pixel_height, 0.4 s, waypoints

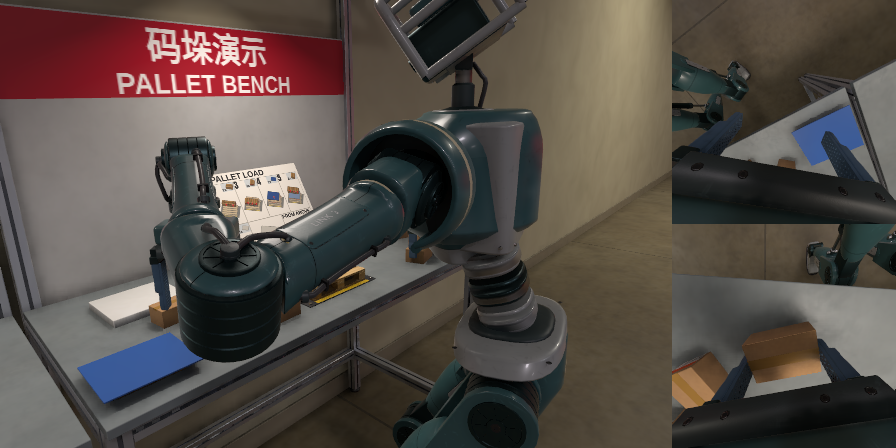R 226 414 1231, 0 100 0, -48 0 -88, 82. L -205 273 613, 0 100 0, -100 0 -4, 110. Base. Camera 444, -1 26 97, 100 4 0

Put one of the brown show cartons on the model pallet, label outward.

R375237081500516500494 L207289139500500500471 B500500500
